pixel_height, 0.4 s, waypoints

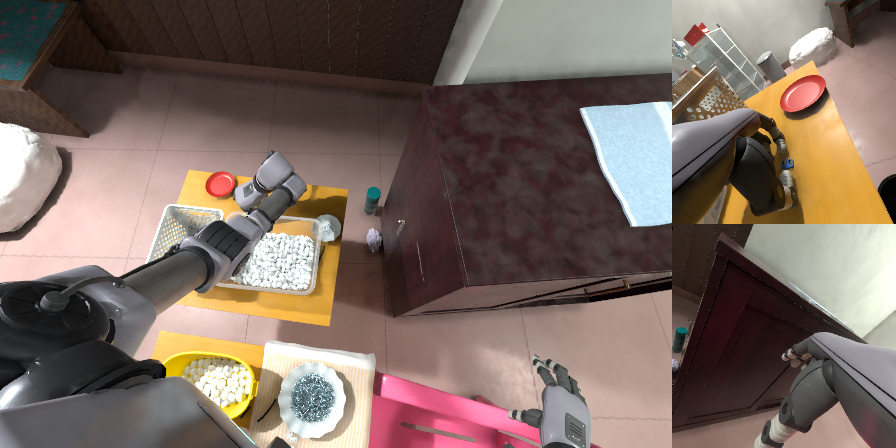R 379 685 -83, 9 97 22, 53 -24 82, 96, tips 15 -12 123, 26 105 124, 5 106 125, -16 106 122, -40 102 103. L -266 907 427, 0 100 0, 98 0 20, 13, tips 15 -27 109, 23 -66 110, 5 -43 74, -11 -40 66, -27 -38 59. Base. Head 38 69. Camera 906, 0 93 36, 100 0 0

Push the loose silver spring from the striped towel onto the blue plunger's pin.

R527388221 L254202000500500500493t500494500i499505500m500500500r500500500l500500500 B500500500
